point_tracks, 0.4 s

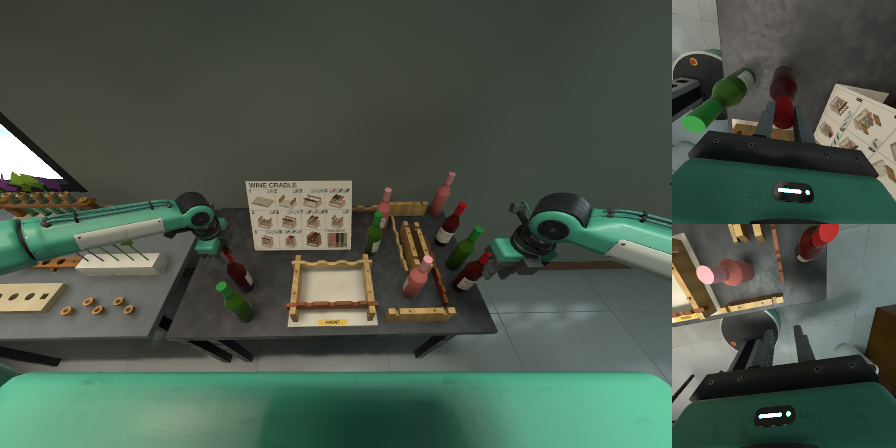R 397 125 558, 0 65 76, 100 -1 1, 29. L -347 100 709, 0 65 76, -1 -76 65, 27. Base. Head 0 49. Camera 826, 0 -65 -76
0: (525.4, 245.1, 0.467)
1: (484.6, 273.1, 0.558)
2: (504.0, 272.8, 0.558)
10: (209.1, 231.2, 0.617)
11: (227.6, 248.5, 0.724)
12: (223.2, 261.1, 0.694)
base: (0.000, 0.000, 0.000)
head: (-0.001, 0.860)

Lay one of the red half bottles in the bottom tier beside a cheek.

0: (525.3, 245.1, 0.467)
1: (484.6, 273.1, 0.558)
2: (504.0, 272.8, 0.558)
10: (206.5, 227.5, 0.604)
11: (224.5, 249.2, 0.702)
12: (222.5, 254.6, 0.689)
head: (0.001, 0.862)
